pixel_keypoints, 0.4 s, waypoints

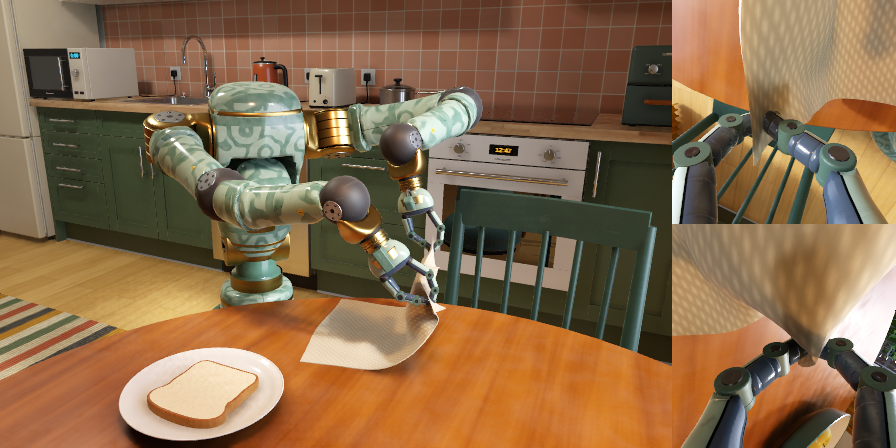R 115 107 755, 60 80 5, 79 -58 -20, 0, tips 0 7 94, 0 14 95. L 146 39 907, 25 97 6, -91 21 36, 0, tips 0 -6 94, 0 -12 95. Camera 417, 0 -96 -29

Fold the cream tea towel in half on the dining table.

R527517485579627482591616476t500521478i500464471 L579428476599534488611530487t500478478i500535470
